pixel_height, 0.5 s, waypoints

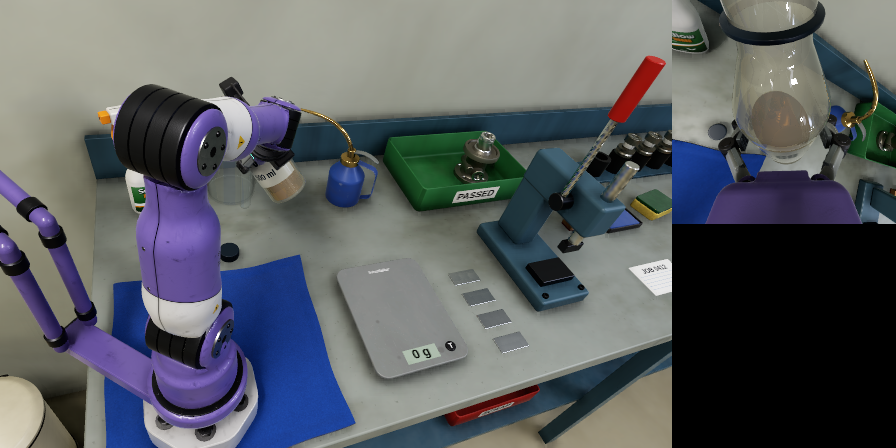R -62 450 622, -14 73 67, 68 -42 60, 68. Camera 629, 10 69 72, 99 -15 0

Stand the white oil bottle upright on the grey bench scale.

R295146158486518444489
